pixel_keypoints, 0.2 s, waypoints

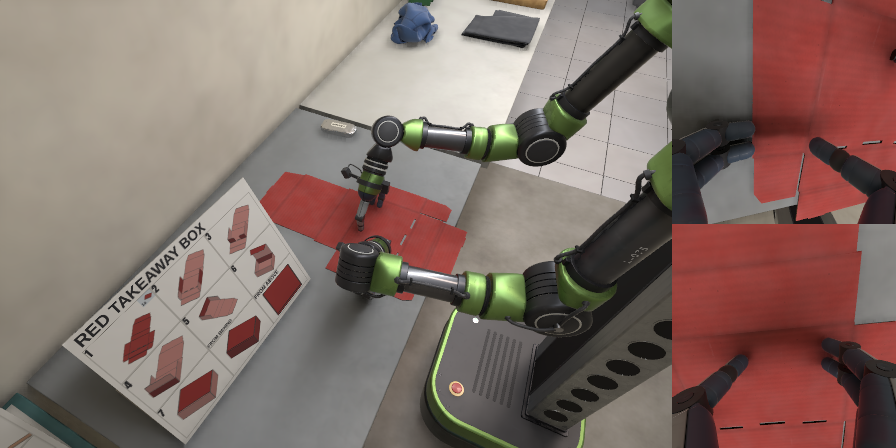R 88 -28 1108, 0 64 77, 46 -68 57, 80, tips 0 -48 146, 12 49 147, -12 49 146. L 94 124 993, 11 45 88, 44 -82 37, 52, tips 0 33 129, 12 -36 131, -12 -36 131. Base. Camera 847, 0 -65 -76

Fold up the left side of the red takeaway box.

R534440509523508506540468510t500495500i500496500m500497500 L537539496544552494534584499t500500500i500505500m500505500 B500500500
